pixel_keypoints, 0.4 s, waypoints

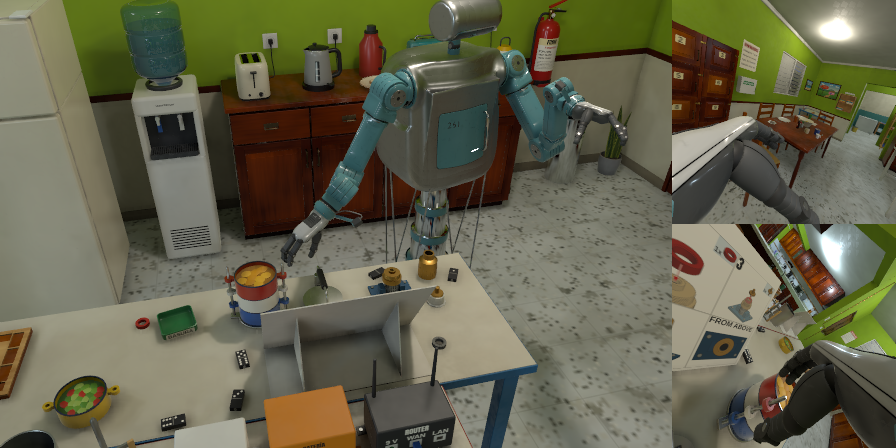R -102 94 1494, -29 80 52, -69 20 -69, 67, tips 15 0 125, 21 82 126, 4 80 125. L 735 -235 1509, -17 88 -44, -94 -2 33, 96, tips 15 12 123, 21 -106 124, 4 -106 125. Base. Camera 1097, -2 -84 -54

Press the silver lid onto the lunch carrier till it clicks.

R492494526491545513471548531t500518500i500493500m500495500 L759323500
